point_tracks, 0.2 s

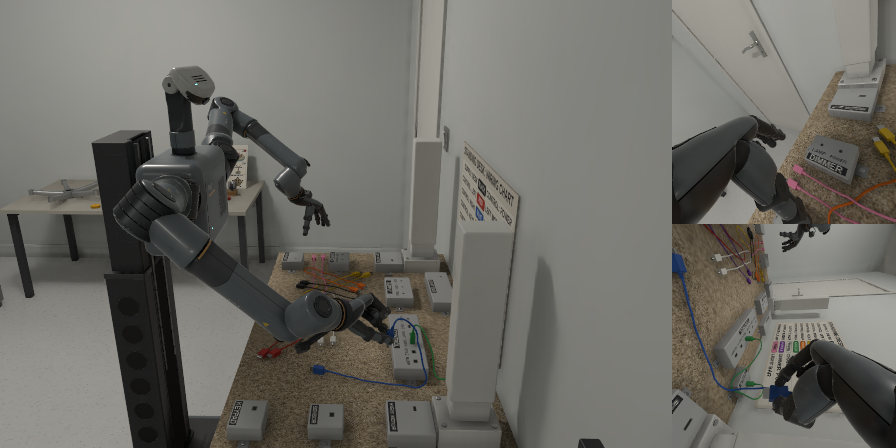R 109 235 1141, 78 58 23, 13 -52 84, 4, tips 15 31 123, 25 59 125, 6 45 63, -14 43 57. L -74 13 1930, 10 96 28, -58 28 -76, 96, tips 17 13 122, 29 -106 123, 6 -107 125, -18 -107 121. Base. Camera 808, 0 -94 -34
0: (342.1, 302.5, 1.113)
1: (385.6, 336.8, 1.131)
2: (386.2, 328.9, 1.151)
3: (0.015, 0.031, 0.123)
4: (0.025, 0.059, 0.125)
5: (0.006, 0.045, 0.063)
6: (-0.014, 0.043, 0.057)
10: (310.8, 194.3, 1.896)
11: (304.6, 231.3, 1.885)
12: (324.1, 222.0, 1.974)
13: (0.017, 0.013, 0.122)
14: (0.029, -0.106, 0.123)
15: (0.006, -0.107, 0.125)
16: (-0.018, -0.107, 0.121)
base: (0.000, 0.000, 0.000)

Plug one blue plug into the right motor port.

0: (347.1, 323.6, 1.113)
1: (394.8, 351.6, 1.130)
2: (394.8, 344.7, 1.147)
3: (0.025, 0.064, 0.108)
4: (0.022, 0.027, 0.107)
10: (310.8, 194.5, 1.897)
11: (304.5, 231.4, 1.886)
12: (324.1, 222.2, 1.974)
